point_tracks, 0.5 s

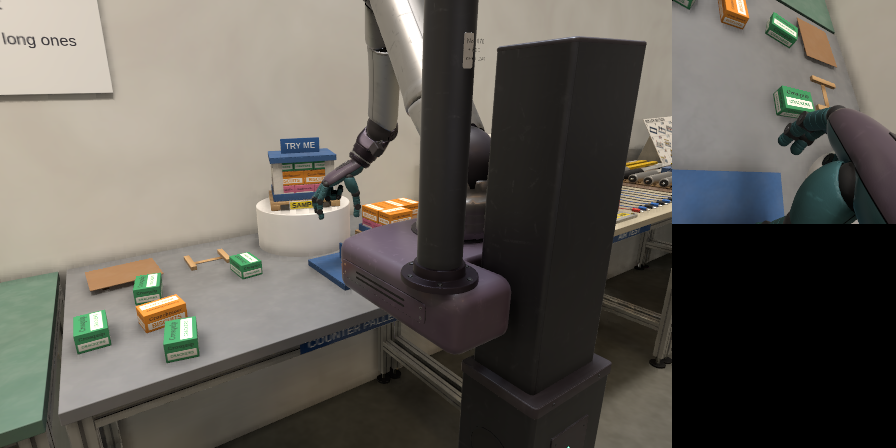R 7 -28 1071, 3 95 30, -100 4 -3, 74, tips 15 2 125, 24 91 125, 6 91 125, -10 40 67, -22 39 60. Base. Camera 1275, -3 -96 -29
0: (336.3, 165.0, 1.034)
1: (356.1, 211.1, 1.072)
2: (319.3, 212.7, 1.069)
3: (0.015, 0.002, 0.125)
4: (0.024, 0.091, 0.125)
5: (0.006, 0.091, 0.125)
6: (-0.010, 0.040, 0.067)
7: (-0.022, 0.039, 0.060)
base: (0.000, 0.000, 0.000)

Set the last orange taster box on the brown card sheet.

0: (291.3, 174.9, 0.973)
1: (313.2, 225.3, 0.996)
2: (276.3, 223.4, 1.021)
4: (0.024, 0.092, 0.125)
7: (-0.021, 0.039, 0.060)
